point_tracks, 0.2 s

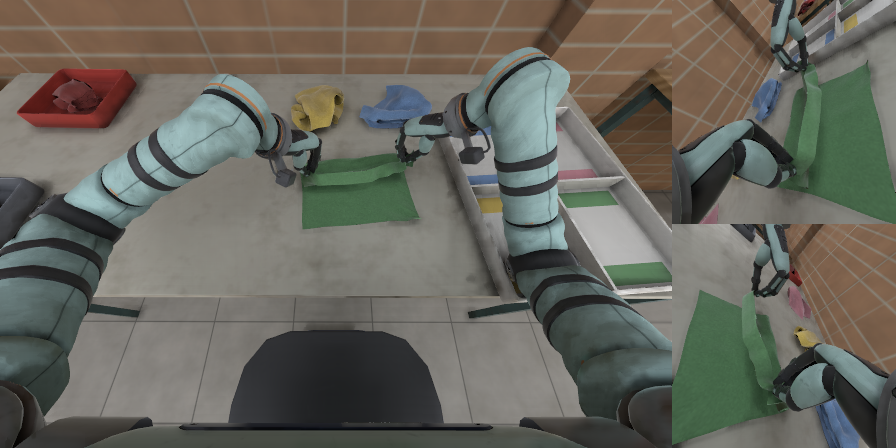R 148 -135 468, 0 45 89, -78 -56 28, 0, tips 13 39 102, 17 47 104, 4 46 104. L -54 -107 460, 0 45 89, -63 70 -35, 0, tips 11 -35 103, 14 -46 105, 3 -44 104. Base. Head 0 49. Camera 446, 0 -46 -89
0: (428.2, 104.6, 0.360)
1: (411.0, 160.2, 0.465)
2: (402.5, 155.5, 0.470)
3: (0.013, 0.039, 0.102)
4: (0.017, 0.047, 0.104)
5: (0.004, 0.046, 0.104)
10: (300.3, 119.7, 0.353)
11: (305.2, 173.2, 0.457)
12: (311.7, 167.2, 0.464)
13: (0.011, -0.035, 0.103)
14: (0.014, -0.046, 0.105)
15: (0.003, -0.044, 0.104)
base: (0.000, 0.000, 0.000)
head: (0.000, 0.849)

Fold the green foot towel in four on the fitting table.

0: (428.4, 104.4, 0.361)
1: (411.1, 159.9, 0.466)
2: (402.7, 155.3, 0.471)
3: (0.015, 0.053, 0.095)
4: (0.017, 0.035, 0.098)
5: (0.004, 0.041, 0.101)
10: (299.6, 113.8, 0.352)
11: (304.6, 168.9, 0.455)
12: (311.2, 162.9, 0.462)
13: (0.015, -0.055, 0.094)
14: (0.017, -0.030, 0.098)
15: (0.004, -0.038, 0.101)
